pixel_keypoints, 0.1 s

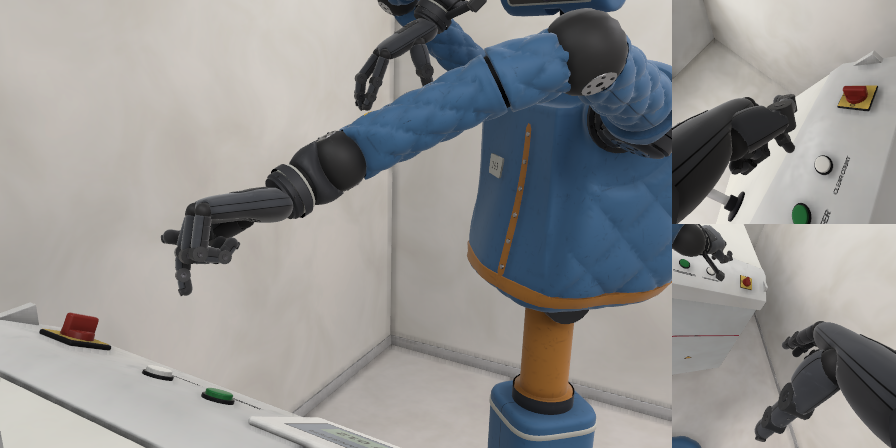R 106 -207 1052, 1 96 28, -98 7 -20, 96, tips 17 -13 122, 29 106 124, 6 107 125, -18 107 121. L -155 68 695, -32 93 -16, 85 36 38, 0, tips 55 -87 75, 24 -55 125, 6 -40 64, -13 -33 63. Camera 1688, -1 -96 -28

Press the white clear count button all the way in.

R563204500594314500529317500 L390470507357622500342613500t500500500i500499500m500500500r500497498
